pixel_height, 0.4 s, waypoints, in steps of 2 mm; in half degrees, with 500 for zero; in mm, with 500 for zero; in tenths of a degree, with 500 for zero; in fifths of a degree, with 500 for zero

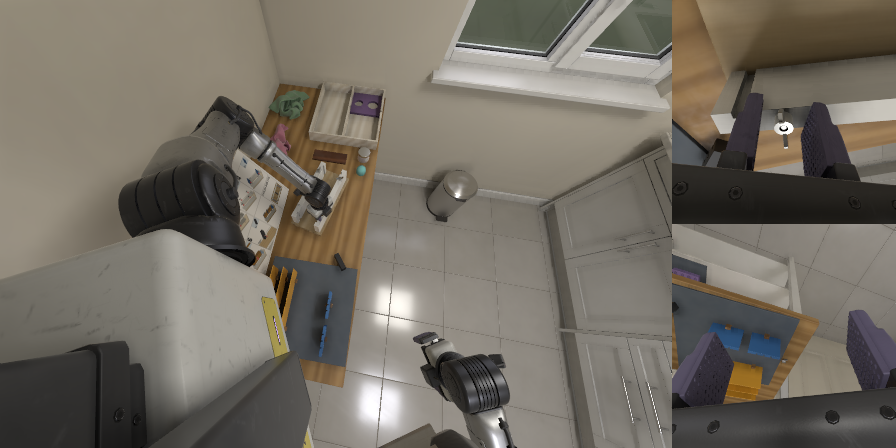R 229 617 -111, 0 100 0, 34 0 -94, 94. L -62 854 378, 1 100 0, 66 0 75, 34. Base. Head 70 69. Camera 1807, 0 93 36, 100 0 0

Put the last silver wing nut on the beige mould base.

L319212496500504501500 B500500500
